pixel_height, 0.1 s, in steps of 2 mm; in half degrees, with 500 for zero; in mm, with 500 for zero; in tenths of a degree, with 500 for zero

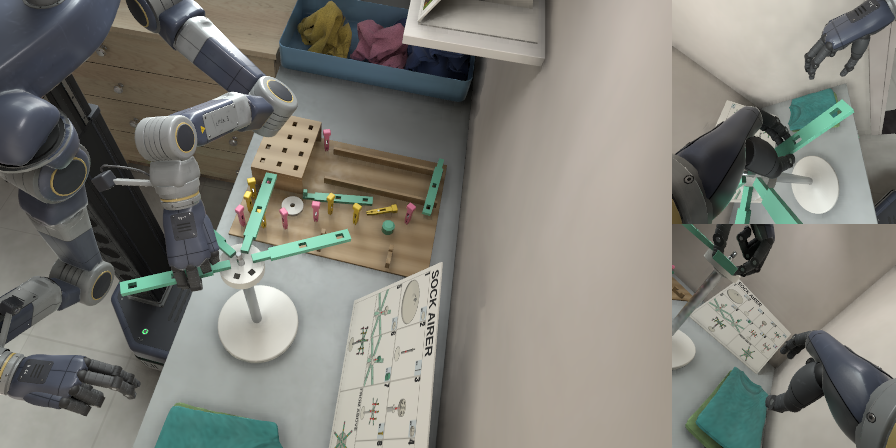R -331 847 188, 56 81 -17, 82 -57 0, 70, tips 15 4 125, 24 89 126, 6 89 125, -10 40 66, -21 39 60. L -222 792 372, -2 100 -5, -26 4 97, 16, tips 14 -31 124, 23 -63 125, 6 -62 125, -10 -43 56, -22 -42 51. Base. Camera 1893, 3 86 51, 100 -3 0

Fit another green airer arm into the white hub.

R112390523500500500501t500500500i500500500m500500500r500500500l500500500 L190266551500513500486t502478492i499510496m499512495r500500500l500500500 B500500500
